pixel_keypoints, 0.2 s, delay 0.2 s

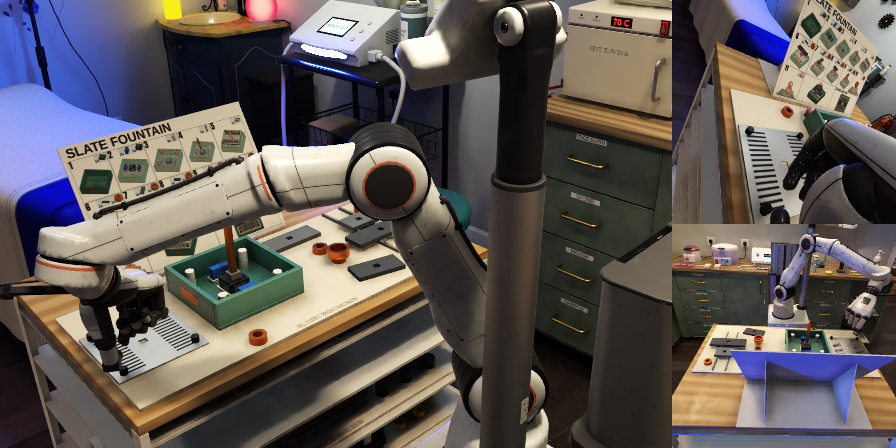R -339 207 1193, 7 88 47, 0 -47 88, 12, tips 24 43 154, 25 91 156, 8 61 105, -14 57 94, -30 55 85. Base. Camera 740, -5 -90 -43

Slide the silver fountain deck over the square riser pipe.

R275616508287717509292701505t500500500i500500500m500500500r500500500l500500501
